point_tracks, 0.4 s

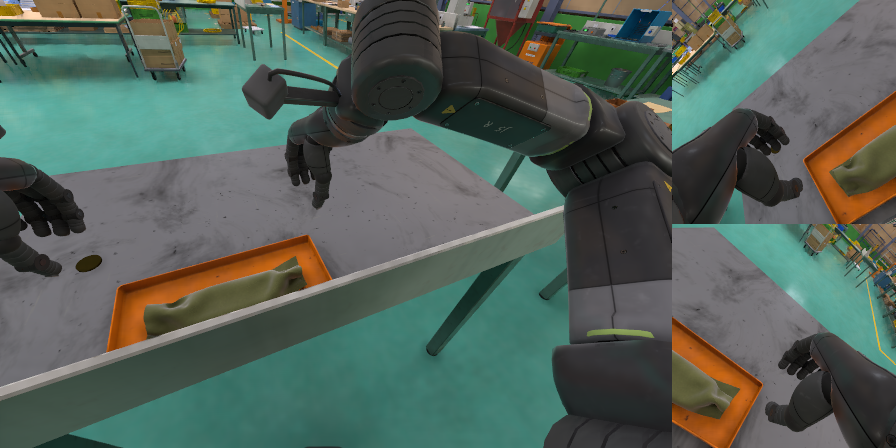R -43 -54 392, -12 72 69, -51 -64 58, 46, tips 15 16 124, 21 77 125, 4 77 125, -12 78 122, -28 80 109. L -313 23 291, -3 69 72, 32 69 -65, 46, tips 15 -16 125, 21 -78 125, 4 -78 125, -12 -78 121, -27 -80 109. Base. Camera 429, 6 -73 -68
0: (311.6, 106.5, 0.310)
1: (317.2, 200.2, 0.373)
2: (297.9, 175.9, 0.411)
3: (0.015, 0.016, 0.124)
4: (0.021, 0.077, 0.125)
5: (0.004, 0.077, 0.125)
6: (-0.012, 0.078, 0.122)
7: (-0.028, 0.080, 0.109)
10: (-54.7, 146.6, 0.205)
11: (45.5, 266.4, 0.269)
12: (68.4, 222.7, 0.313)
13: (0.015, -0.016, 0.125)
14: (0.021, -0.078, 0.125)
15: (0.004, -0.078, 0.125)
16: (-0.012, -0.078, 0.121)
17: (-0.027, -0.080, 0.109)
base: (0.000, 0.000, 0.000)

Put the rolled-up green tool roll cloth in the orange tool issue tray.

done
